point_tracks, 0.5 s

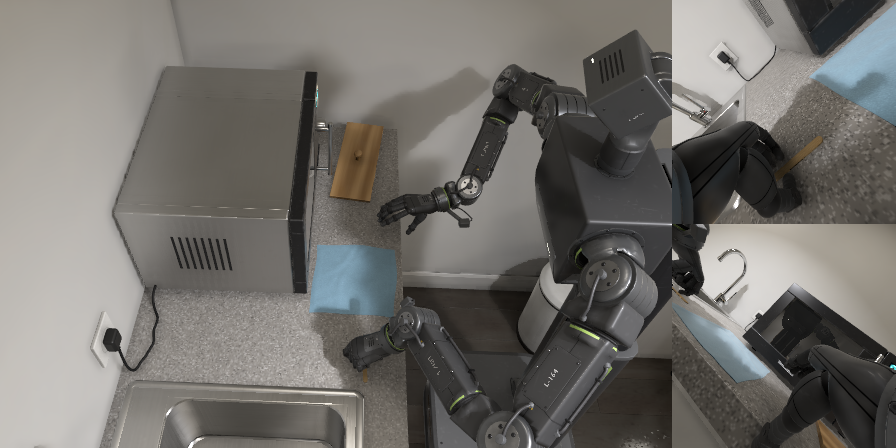R 154 7 1530, -63 61 48, -73 -25 -64, 81, tips 13 -10 103, 18 89 104, 3 90 105, -10 90 102, -24 88 86. L 62 301 1335, -2 63 78, 100 -1 3, 11, tips 15 -23 90, 14 -56 91, 5 -36 62, -8 -34 56, -18 -33 50. Camera 2133, 1 -63 -78
0: (428.5, 195.9, 1.472)
1: (408.2, 230.6, 1.562)
2: (381.9, 220.7, 1.498)
3: (0.013, -0.010, 0.103)
4: (0.018, 0.089, 0.104)
5: (0.003, 0.090, 0.105)
6: (-0.010, 0.090, 0.102)
7: (-0.024, 0.088, 0.086)
10: (365.9, 332.0, 1.242)
11: (369.8, 358.3, 1.336)
12: (356.0, 358.5, 1.335)
13: (0.015, -0.023, 0.090)
14: (0.014, -0.056, 0.091)
15: (0.005, -0.036, 0.062)
16: (-0.008, -0.034, 0.056)
17: (-0.018, -0.033, 0.050)

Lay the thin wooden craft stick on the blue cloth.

0: (428.5, 195.9, 1.472)
1: (408.2, 230.5, 1.562)
2: (381.9, 220.7, 1.498)
5: (0.003, 0.089, 0.105)
6: (-0.011, 0.090, 0.102)
10: (366.1, 332.2, 1.243)
11: (368.0, 358.4, 1.337)
12: (358.1, 358.6, 1.336)
13: (0.015, -0.028, 0.090)
14: (0.015, -0.048, 0.092)
15: (0.005, -0.037, 0.062)
16: (-0.009, -0.034, 0.055)
17: (-0.017, -0.033, 0.050)
